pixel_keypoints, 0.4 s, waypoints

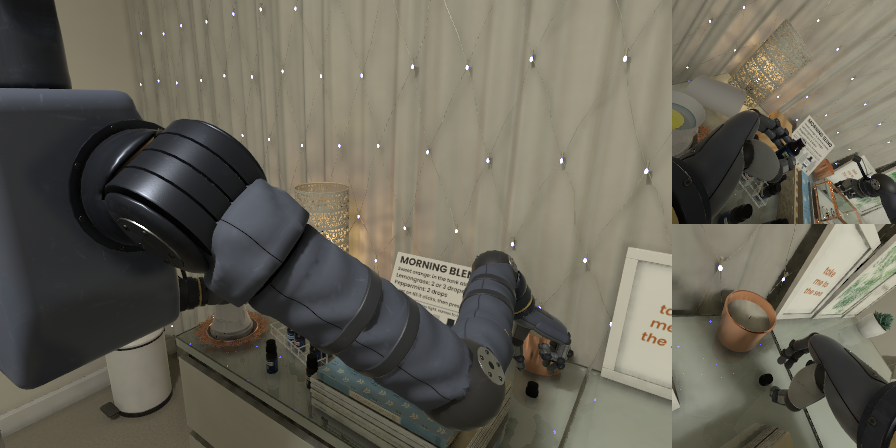R 375 262 781, 1 96 28, 100 -1 2, 36, tips 15 21 124, 24 72 125, 6 73 125, -10 41 66, -21 39 59. L -135 124 880, 99 9 -14, -16 20 -97, 18, tips 16 -31 124, 24 -64 125, 6 -63 125, -10 -43 56, -22 -42 51. Base. Camera 545, -1 -96 -28

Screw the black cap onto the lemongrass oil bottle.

R705627505683714505710713505t500500500i501500500m500500500r500500500l500500500 L383576500434588508437583492t504469486i498516494m499517492r500500500l501501501 B500500501
